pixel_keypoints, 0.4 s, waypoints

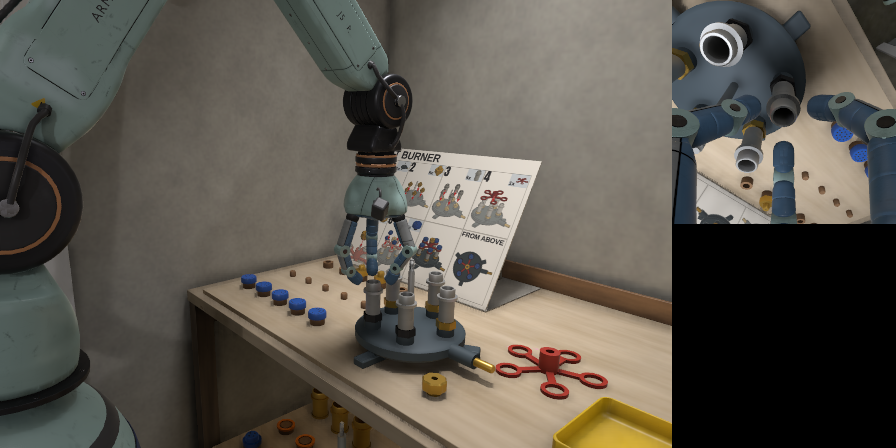R 56 73 773, -1 98 22, -86 -12 49, 40, tips 0 -28 146, 24 14 146, -24 14 147. Camera 379, 0 -97 -23

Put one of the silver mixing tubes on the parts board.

R537483507551602509520594505t500503499i496497499m505497498
